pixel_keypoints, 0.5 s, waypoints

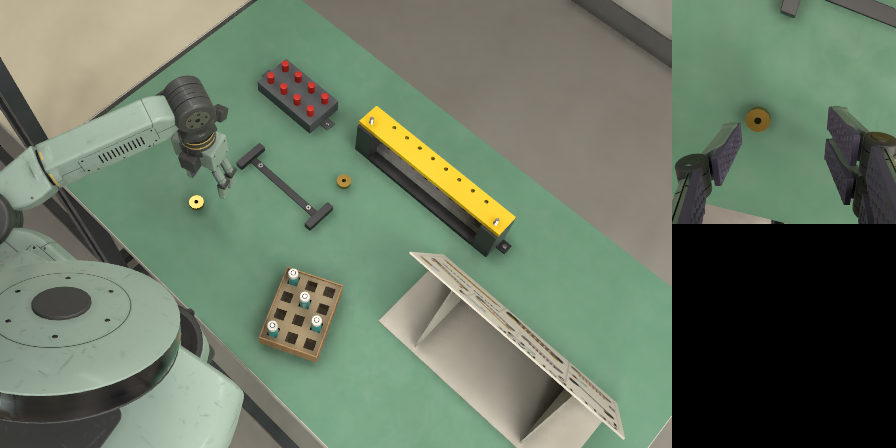R -244 -89 1430, -2 43 90, 90 40 -17, 64. Base. Camera 1367, 3 -43 -90

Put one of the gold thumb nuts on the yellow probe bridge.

R347399527336440522377452528 B500500500
